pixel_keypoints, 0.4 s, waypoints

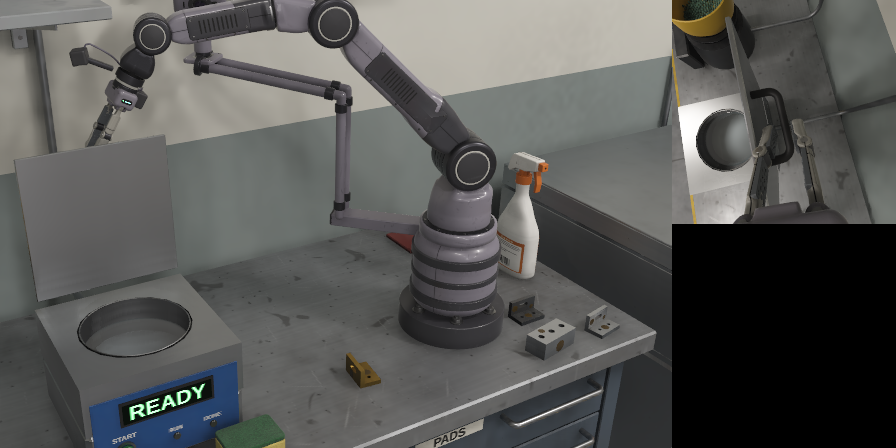R -385 -129 1419, -50 84 22, -51 -49 71, 17. Camera 919, 1 -90 -43

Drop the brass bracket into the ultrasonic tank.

R305251494
